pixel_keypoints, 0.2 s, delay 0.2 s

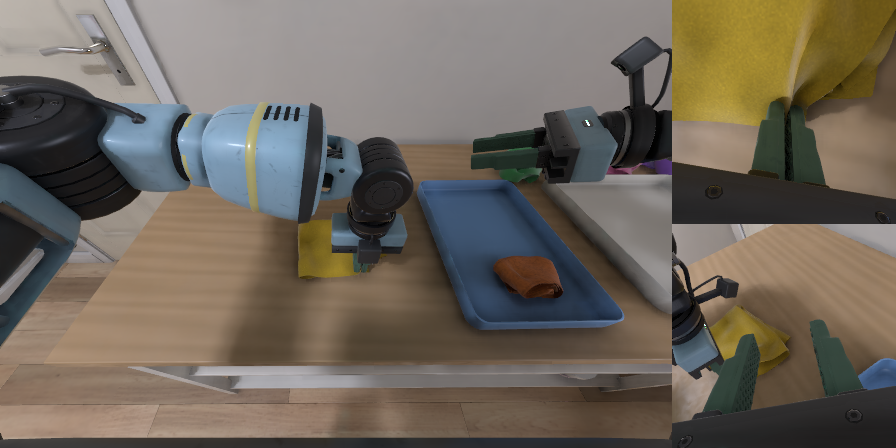R 221 -108 342, -83 -5 55, 43 -68 59, 40. L 47 79 430, -2 66 75, 100 2 2, 2. Base. Head 0 49. Camera 1149, 0 -66 -75

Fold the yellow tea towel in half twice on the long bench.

R757375502 L531484461527551468518550468 B500500500
